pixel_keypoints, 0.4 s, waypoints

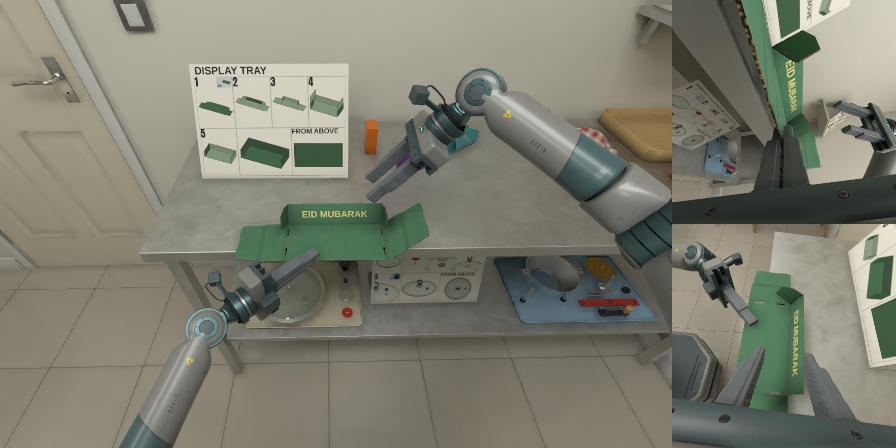R 79 -80 690, -62 52 58, 5 -72 70, 53. L -52 70 734, 73 -49 48, 0 -70 -72, 1. Base. Head 0 46. Camera 1452, 0 -69 -72

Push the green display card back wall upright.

R549404602518478597517442600 L433597516476548518476554511 B500500500
